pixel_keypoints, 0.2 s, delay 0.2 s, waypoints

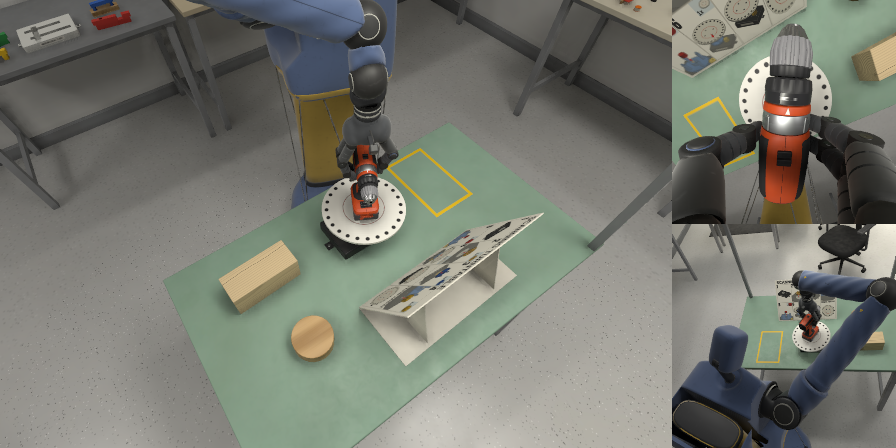R 76 -142 975, 5 55 83, -100 10 -1, 45, tips 0 -34 176, 15 33 178, -15 34 178. Base. Camera 1853, -3 -55 -83

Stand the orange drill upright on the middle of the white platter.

R530366504538416503519419503t500526491i500480494m500478494 B500500500
